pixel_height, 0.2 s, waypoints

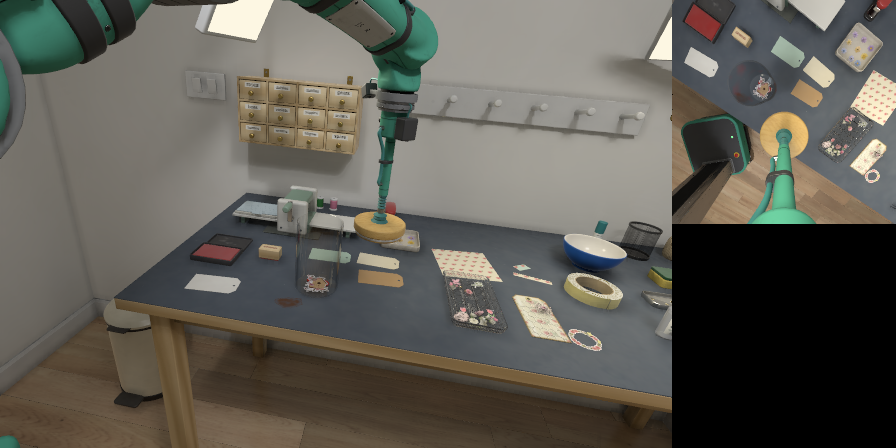R 105 265 624, 0 100 0, 81 0 58, 0. Camera 468, 3 41 91, 100 -8 0

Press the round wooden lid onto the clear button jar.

R358210213500500500500
